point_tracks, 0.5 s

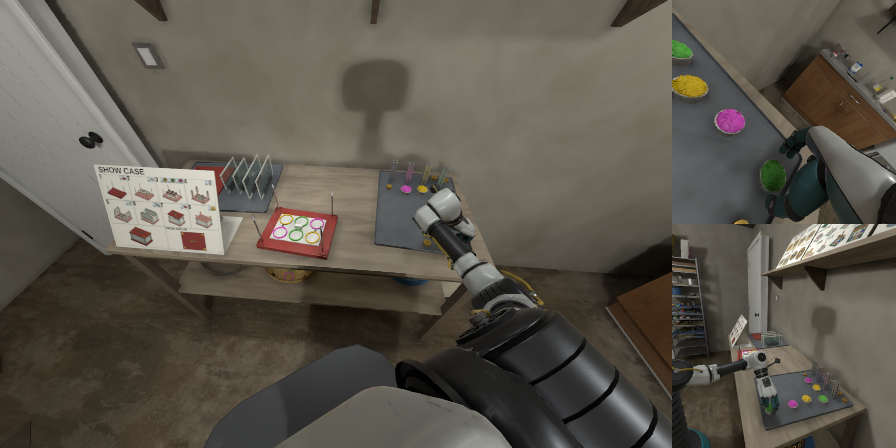R 420 54 815, 0 67 74, 100 -6 6, 60, tips 15 10 124, 24 84 125, 6 85 125, -10 40 66, -22 39 60. Base. Camera 691, 0 -67 -74
0: (464.6, 214.7, 0.726)
1: (439.8, 238.5, 0.812)
2: (460.9, 237.1, 0.817)
3: (0.015, 0.010, 0.124)
4: (0.024, 0.084, 0.125)
5: (0.006, 0.085, 0.125)
6: (-0.010, 0.040, 0.066)
7: (-0.022, 0.039, 0.060)
base: (0.000, 0.000, 0.000)

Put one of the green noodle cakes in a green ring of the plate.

0: (461.7, 219.0, 0.740)
1: (439.1, 241.8, 0.827)
2: (457.0, 240.5, 0.831)
3: (0.015, 0.017, 0.124)
4: (0.023, 0.076, 0.125)
5: (0.006, 0.077, 0.125)
7: (-0.021, 0.039, 0.060)
